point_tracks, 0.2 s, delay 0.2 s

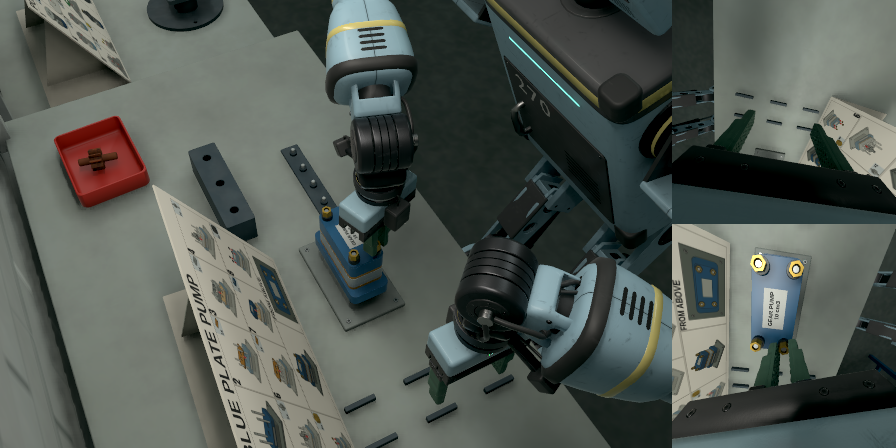R 59 27 1049, 1 61 79, 68 -58 44, 14. L 161 186 857, 2 61 79, -89 36 -26, 78. Base. Camera 992, -1 -61 -79
0: (377.8, 188.3, 0.954)
1: (367.2, 247.9, 1.041)
2: (382.2, 234.3, 1.056)
10: (482.3, 327.4, 0.763)
11: (432.9, 393.6, 0.845)
12: (501.1, 359.9, 0.870)
base: (0.000, 0.000, 0.000)

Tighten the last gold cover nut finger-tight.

0: (378.0, 188.0, 0.955)
1: (364.9, 249.8, 1.039)
2: (385.0, 231.5, 1.060)
10: (482.3, 327.1, 0.763)
11: (432.9, 393.3, 0.845)
12: (501.1, 359.6, 0.870)
